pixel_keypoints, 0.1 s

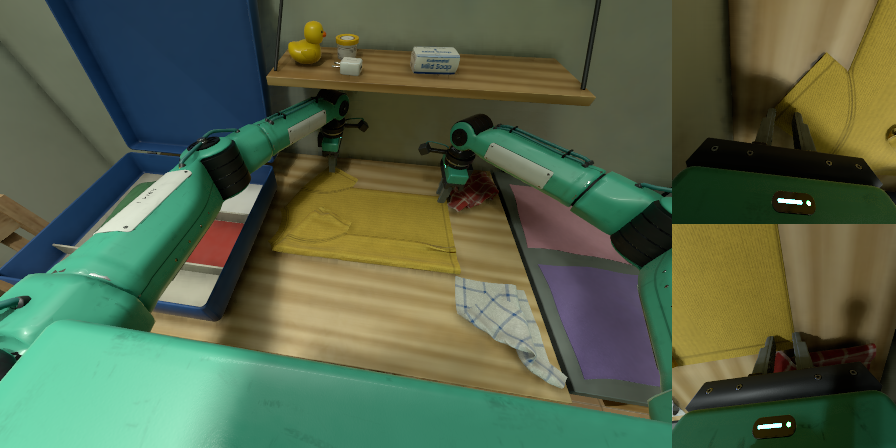R 319 -88 751, 0 62 79, 15 -78 61, 25. L -10 -198 838, 0 62 78, -15 78 -61, 25. Base. Head 9 52. Camera 561, 0 -62 -79

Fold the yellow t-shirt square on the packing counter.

R618411512603466511602451510 L496368510495421510497408509 B500500500 E499500
